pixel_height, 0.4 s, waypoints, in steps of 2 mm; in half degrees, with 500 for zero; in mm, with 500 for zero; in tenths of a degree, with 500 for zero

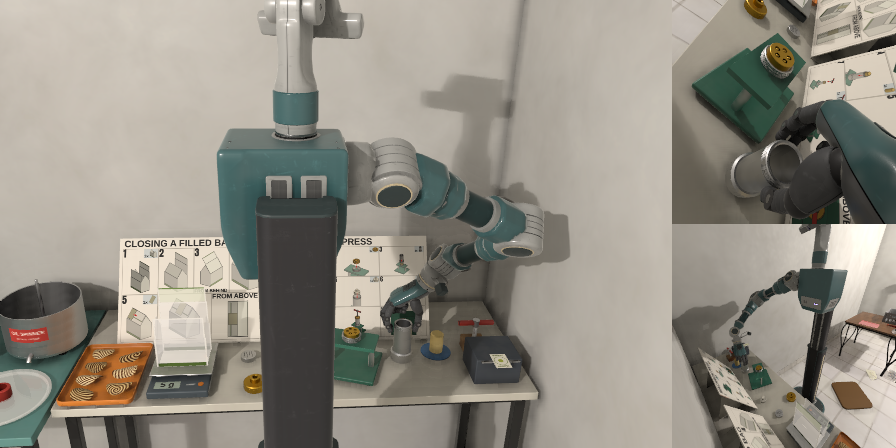R 193 830 1298, 1 100 1, -100 1 10, 51, tips 15 13 124, 24 79 125, 6 79 126, -10 40 66, -21 39 60. Base. Camera 1688, 1 38 93, 100 -2 0

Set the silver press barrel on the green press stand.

R401326429500500500492t500499500i500492500m501490500r500500500l500500500
